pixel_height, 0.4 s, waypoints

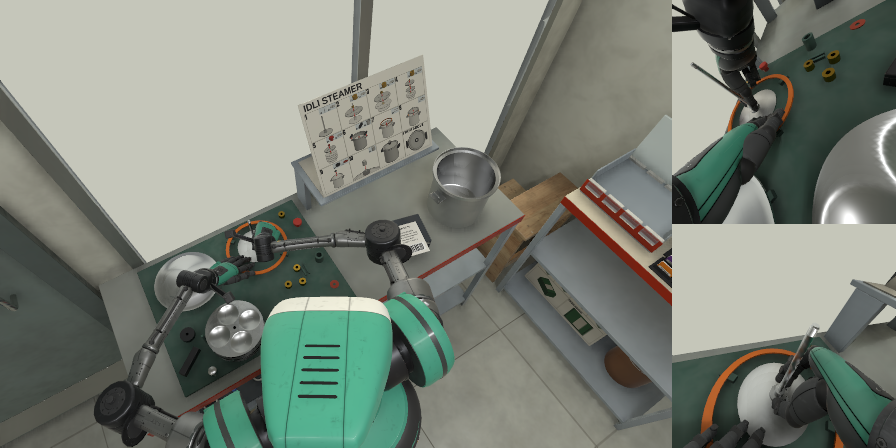R -262 1218 708, -35 93 8, 20 -1 98, 21, tips 14 29 124, 24 64 125, 6 66 124, -10 43 57, -22 42 51. L -325 1243 556, -4 100 -7, -49 -7 -87, 28, tips 56 -104 74, 26 -141 101, 4 -153 102, -17 -145 98, -39 -120 88. Base. Camera 1252, 0 84 54, 100 0 0

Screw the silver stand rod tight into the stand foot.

R256242034499408499506t501497501i500503500m500503501r500499507l501497509 L232288007499500500499t500500500i501497496m500502503r500500501l500498497
